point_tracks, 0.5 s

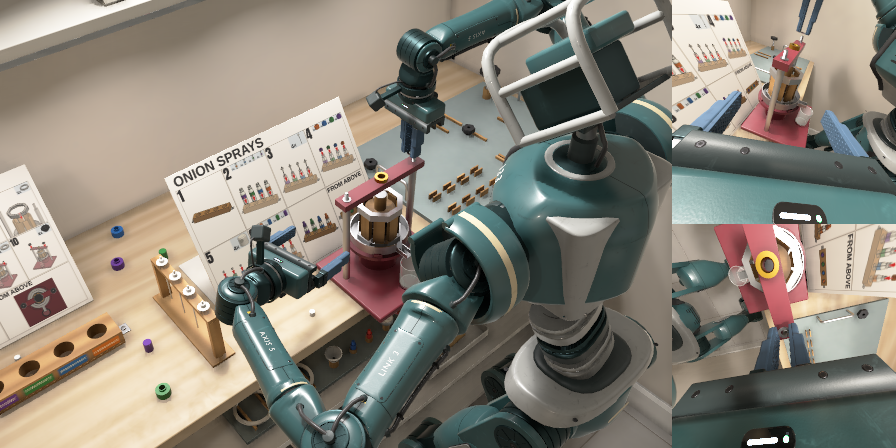R 144 -146 1343, 1 73 69, -64 -52 56, 14. L -35 39 1236, 58 -39 72, 81 37 -45, 109. Base. Camera 1057, -3 -74 -67
0: (414.5, 93.9, 1.261)
1: (416.4, 151.3, 1.334)
2: (403.9, 143.1, 1.353)
10: (271.4, 274.9, 1.150)
11: (344.7, 259.2, 1.207)
12: (286.7, 231.1, 1.265)
base: (0.000, 0.000, 0.000)

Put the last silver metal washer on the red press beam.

0: (418.1, 93.7, 1.267)
1: (419.1, 150.4, 1.341)
2: (408.0, 143.2, 1.358)
10: (271.3, 274.9, 1.150)
11: (344.6, 259.3, 1.207)
12: (286.6, 231.1, 1.265)
